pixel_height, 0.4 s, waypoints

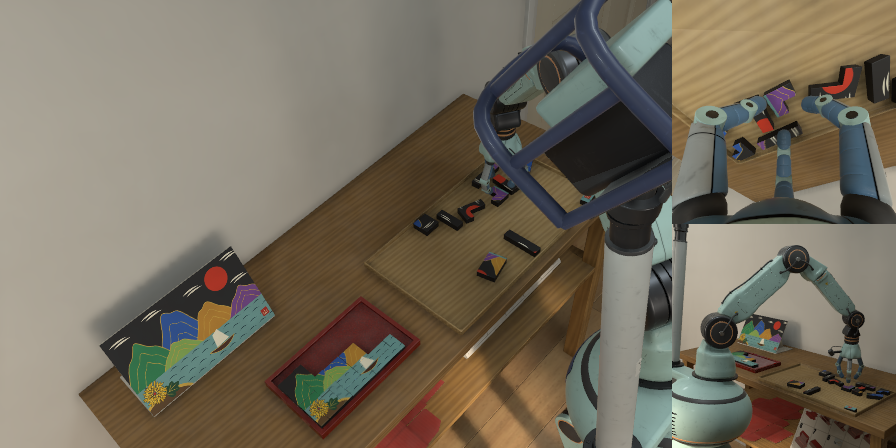R 236 1156 1177, -3 100 -1, -97 -3 23, 47, tips 0 -32 147, 27 16 147, -27 16 146. Base. Camera 1221, -10 73 68, 99 13 0

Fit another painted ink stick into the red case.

R522157055501508497499t500500500i500500500m500500500 B500500500
